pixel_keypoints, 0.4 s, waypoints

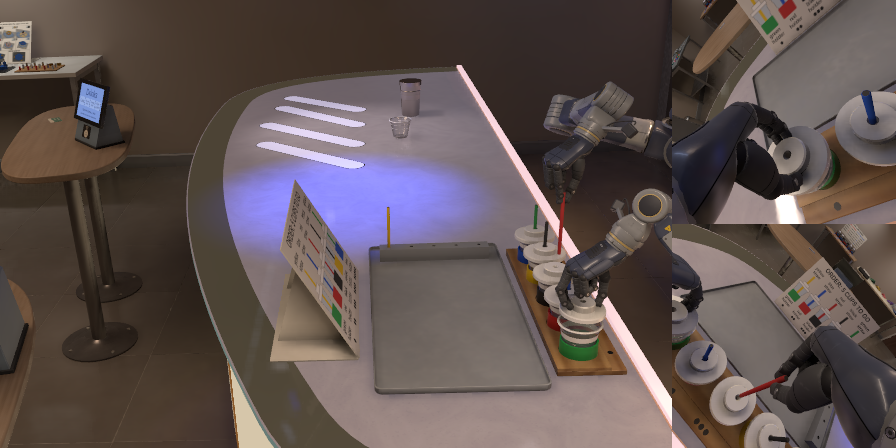R 501 -58 1743, -2 93 36, -94 11 -33, 0, tips 15 33 124, 17 51 126, 6 45 64, -10 42 57, -22 41 52. L 500 156 1590, 4 92 39, 100 -5 1, 43, tips 15 -15 125, 24 -73 126, 7 -73 126, -10 -43 57, -22 -41 52. Base. Camera 917, -4 -92 -39

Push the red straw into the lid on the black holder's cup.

R727388501726464503716466501t501509497i500496499m500500500r500500500l500500500 L748537501755616501731617501t501492499i500503499m500503499r500500500l500500500 B500500500
